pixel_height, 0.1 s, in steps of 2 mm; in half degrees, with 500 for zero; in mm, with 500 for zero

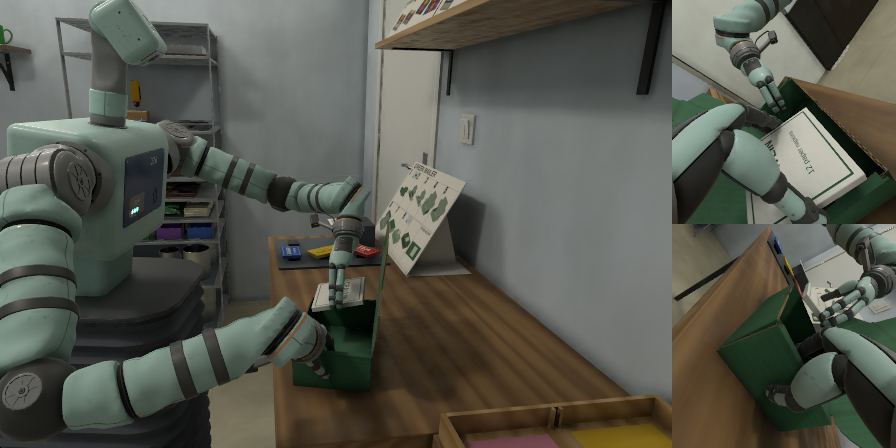R -8 439 676, 33 92 21, 11 -26 96, 8, tips 12 29 104, 17 49 105, 4 50 105. L 10 377 842, -1 100 -2, 10 2 99, 81, tips 13 17 100, 18 -93 103, 4 -92 105. Camera 1276, 0 27 96, 100 -2 0

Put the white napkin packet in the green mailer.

R325368418500500500492t500503499i500499500m500499500 L338300447499500499500t499494502i499508504m501506501
